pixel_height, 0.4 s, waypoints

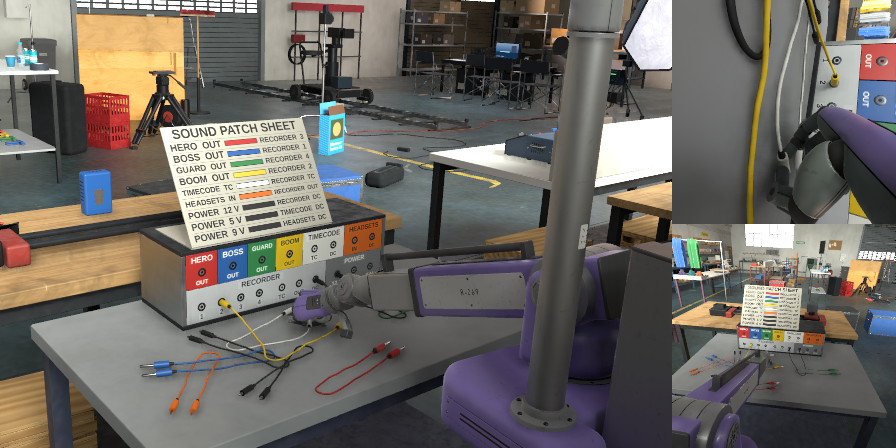R -36 748 1681, 4 68 73, -100 1 5, 0, tips 17 34 104, 19 60 104, 7 33 72, -8 29 66, -17 31 59. Base. Camera 751, 1 28 96, 100 -4 0

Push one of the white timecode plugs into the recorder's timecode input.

R309323003500500500510t500492500i499509501m500501506r499501506l500499506 B500500500
